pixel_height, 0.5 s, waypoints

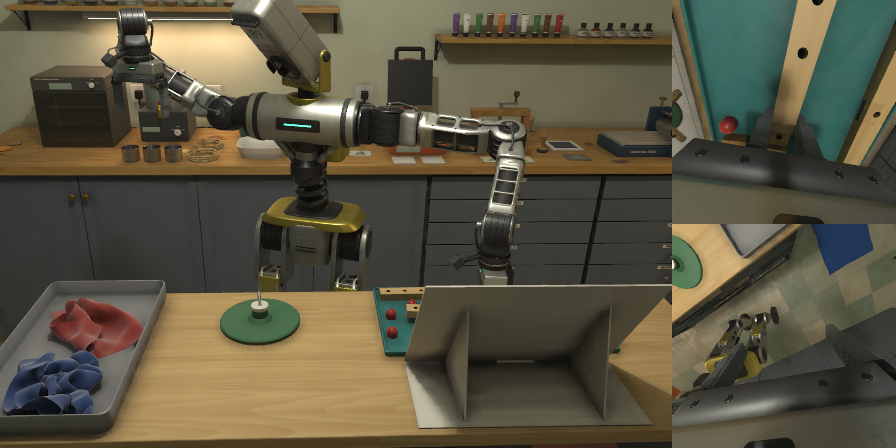R -470 353 1475, 0 100 0, -97 0 26, 110. L 346 726 1163, 0 100 0, 8 0 100, 29. Base. Camera 761, 0 40 92, 100 -1 0

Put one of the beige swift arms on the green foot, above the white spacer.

R142110408 L440271134500500500490 B500500500
